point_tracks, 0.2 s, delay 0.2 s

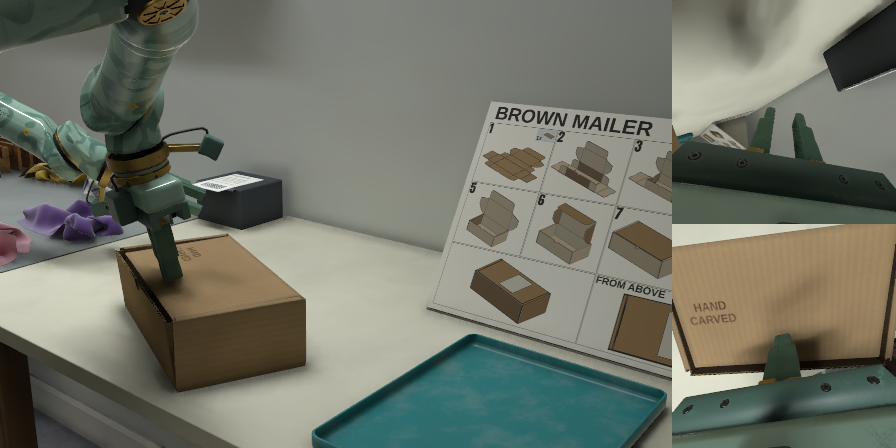R -198 54 956, 18 90 39, 55 24 -80, 0. L -230 -38 1305, 87 36 33, 7 -76 65, 24. Base. Camera 1196, 0 -96 -28
0: (142.7, 175.1, 0.910)
1: (166.5, 265.9, 0.964)
2: (173.0, 270.6, 0.948)
10: (123.7, 171.6, 1.266)
11: (196.8, 189.7, 1.320)
12: (191.8, 209.7, 1.291)
base: (0.000, 0.000, 0.000)

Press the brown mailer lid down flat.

0: (142.9, 175.8, 0.910)
1: (166.7, 266.6, 0.965)
2: (173.2, 271.3, 0.949)
10: (124.7, 181.1, 1.282)
11: (189.8, 183.6, 1.366)
12: (187.7, 208.7, 1.356)
